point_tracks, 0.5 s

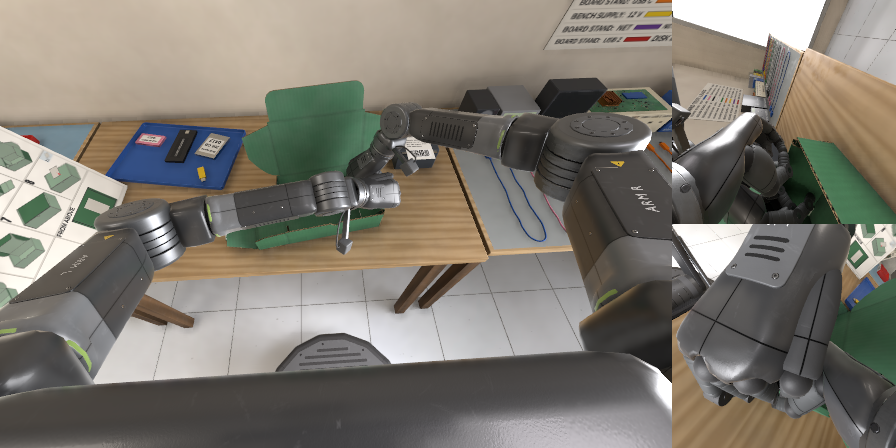R 84 -80 726, 23 46 86, -95 28 10, 24, tips 15 20 124, 15 74 125, 7 44 67, -10 41 59, -22 41 54. L 111 -62 677, 10 -8 99, -99 7 11, 0, tips 18 -41 105, 19 -51 106, 6 -45 63, -10 -43 56, -22 -42 51. Base. Head -3 58. Camera 1405, 0 -52 -85
0: (359.7, 164.1, 0.623)
1: (374.2, 190.7, 0.723)
2: (358.6, 195.5, 0.728)
3: (0.015, 0.020, 0.124)
4: (0.015, 0.074, 0.125)
5: (0.007, 0.044, 0.067)
6: (-0.010, 0.041, 0.059)
7: (-0.022, 0.041, 0.054)
10: (383.1, 197.7, 0.558)
11: (375.4, 198.8, 0.678)
12: (383.5, 198.1, 0.676)
13: (0.018, -0.041, 0.105)
14: (0.019, -0.051, 0.106)
15: (0.006, -0.045, 0.063)
16: (-0.010, -0.043, 0.056)
17: (-0.022, -0.042, 0.051)
base: (0.000, 0.000, 0.000)
head: (-0.061, 1.007)

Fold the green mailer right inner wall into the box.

0: (359.7, 163.8, 0.623)
1: (373.9, 190.5, 0.724)
2: (357.9, 195.3, 0.728)
3: (0.015, 0.023, 0.124)
4: (0.015, 0.076, 0.125)
5: (0.006, 0.044, 0.073)
6: (-0.010, 0.041, 0.065)
7: (-0.021, 0.039, 0.059)
10: (381.7, 201.7, 0.569)
11: (373.7, 202.3, 0.689)
12: (381.6, 201.7, 0.688)
13: (0.020, -0.058, 0.093)
14: (0.023, -0.034, 0.095)
16: (-0.010, -0.043, 0.055)
17: (-0.021, -0.042, 0.051)
